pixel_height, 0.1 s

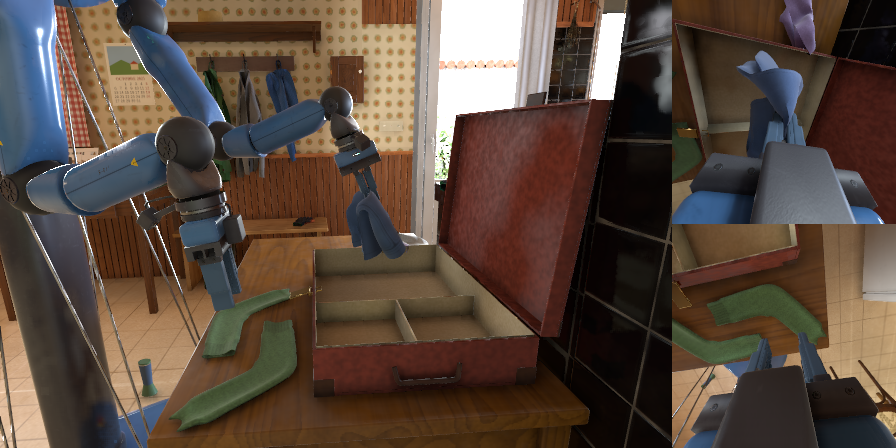R -169 235 518, 16 99 1, 6 0 -100, 40. L 80 153 862, 36 93 2, 93 -36 6, 8. Base. Camera 388, -1 24 97, 100 2 0

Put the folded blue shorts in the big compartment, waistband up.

R216307140500500502500 L385202223500500496498 B500500500
